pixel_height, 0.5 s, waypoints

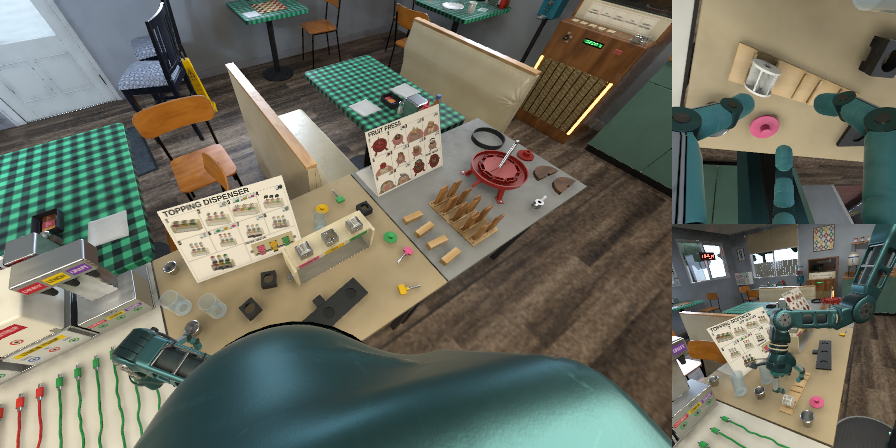R -396 802 92, 25 96 15, 85 -29 44, 62, tips 0 -39 153, 34 20 152, -34 19 152. Base. Head -25 55. Camera 923, 0 82 57, 100 0 0

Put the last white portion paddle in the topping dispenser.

R190369080499493497501t500501500i500500500m500500500 B500500500
